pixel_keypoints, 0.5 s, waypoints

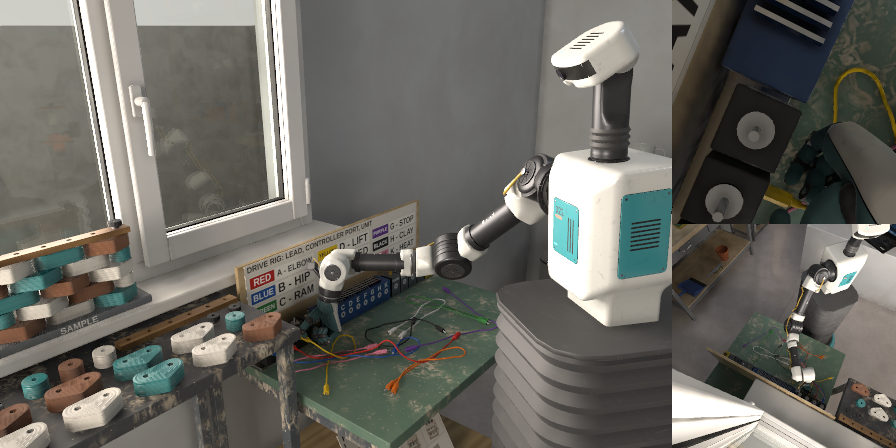R -81 319 1480, -64 75 -15, 53 58 62, 12, tips 17 28 106, 17 66 108, 7 43 74, -10 41 65, -22 39 59. Base. Camera 783, -4 -95 -30

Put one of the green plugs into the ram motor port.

R544617512510645489516663481t500500501i501501499m500500501r500500501l501500501 B500500500
